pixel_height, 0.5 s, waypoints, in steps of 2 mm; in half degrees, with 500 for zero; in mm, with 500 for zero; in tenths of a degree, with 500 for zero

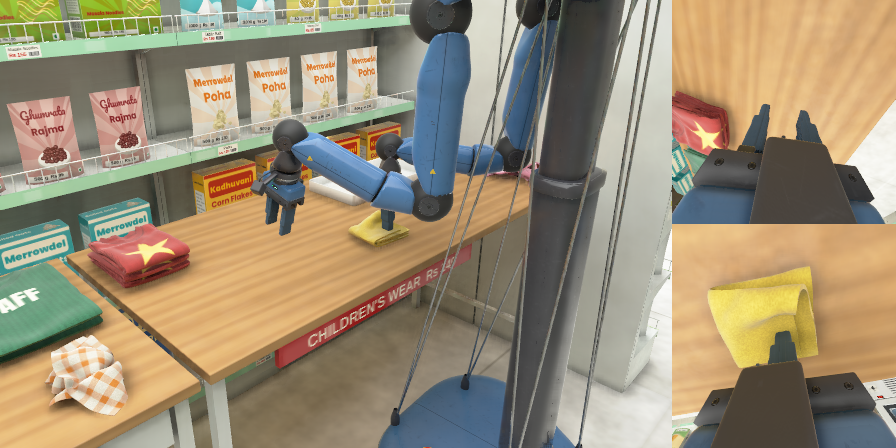R 136 621 1427, 0 100 0, 78 0 62, 0. L -140 511 1189, -18 97 19, 68 26 -69, 40. Base. Camera 1454, -1 40 92, 100 1 0

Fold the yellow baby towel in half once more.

R389224416500500500501 L277223471500500500500 B500500500
